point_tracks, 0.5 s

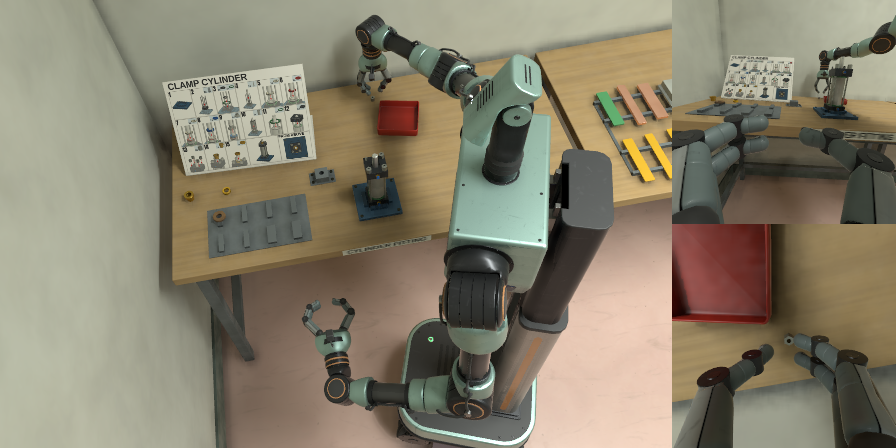R 126 -447 1960, 9 54 83, -100 4 9, 21, tips 0 -20 145, 12 18 147, -12 19 147. L -27 198 1545, -18 -87 46, 98 -19 2, 29, tips 0 24 129, 12 -23 131, -12 -23 131. Base. Camera 2317, -9 -54 -84
0: (371.6, 59.3, 1.860)
1: (379.4, 87.1, 1.958)
2: (366.9, 87.8, 1.962)
3: (0.000, -0.020, 0.145)
4: (0.012, 0.018, 0.147)
5: (-0.012, 0.019, 0.147)
10: (332.8, 343.7, 1.490)
11: (334.0, 297.4, 1.546)
12: (315.4, 301.0, 1.545)
13: (0.000, 0.024, 0.129)
14: (0.012, -0.023, 0.131)
15: (-0.012, -0.023, 0.131)
base: (0.000, 0.000, 0.000)

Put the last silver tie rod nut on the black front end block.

0: (371.5, 63.4, 1.875)
1: (379.3, 90.7, 1.973)
2: (366.9, 91.3, 1.977)
4: (0.012, 0.019, 0.147)
5: (-0.012, 0.018, 0.147)
10: (332.9, 343.8, 1.490)
11: (334.0, 297.5, 1.546)
12: (315.5, 301.1, 1.545)
14: (0.012, -0.022, 0.131)
15: (-0.012, -0.023, 0.130)
